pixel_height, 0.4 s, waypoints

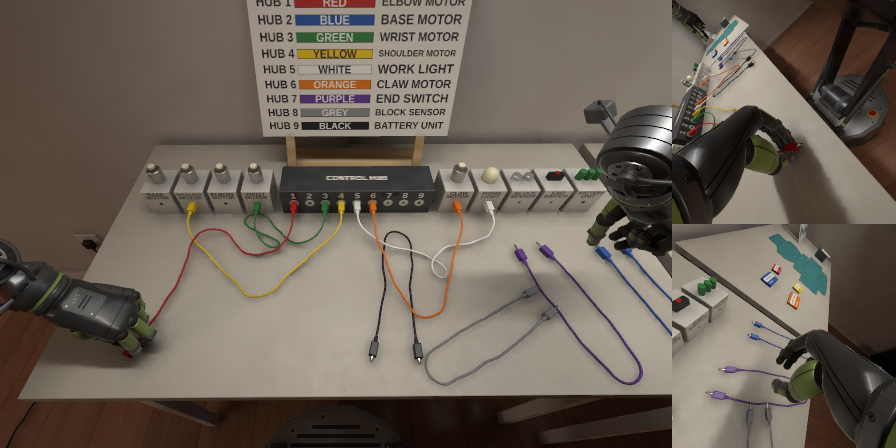R 428 405 288, 0 100 3, 100 0 -1, 23, tips 15 28 125, 24 66 126, 6 65 126, -10 41 66, -21 39 60. L -336 531 164, 0 100 -4, -100 0 10, 6, tips 14 -36 124, 25 -56 126, 6 -57 125, -10 -40 61, -21 -39 55. Base. Head 0 52. Camera 550, 0 79 62, 100 0 0

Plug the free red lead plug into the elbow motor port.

R608238145500500500499t500500500i500500500m500500499r500500500l500500500 L122333056500523501494t503477491i496513495m500511495r500499497l500499497 B500500500
